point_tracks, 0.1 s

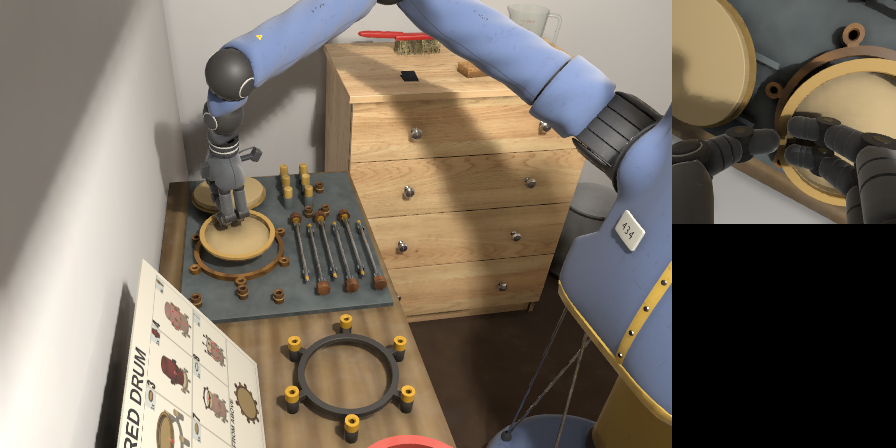R -249 -25 1242, -13 70 70, 51 65 -56, 5, tips 0 -16 159, 15 12 162, -15 12 161. Base. Camera 782, 3 -81 -58
0: (223.3, 170.8, 1.158)
1: (221.6, 208.4, 1.249)
2: (226.1, 215.6, 1.235)
3: (0.000, -0.016, 0.159)
4: (0.015, 0.012, 0.162)
5: (-0.015, 0.012, 0.161)
base: (0.000, 0.000, 0.000)

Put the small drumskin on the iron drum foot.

0: (225.8, 173.1, 1.149)
1: (224.9, 211.8, 1.238)
2: (228.5, 217.6, 1.226)
3: (0.000, -0.001, 0.150)
4: (0.015, -0.002, 0.153)
5: (-0.015, -0.002, 0.153)
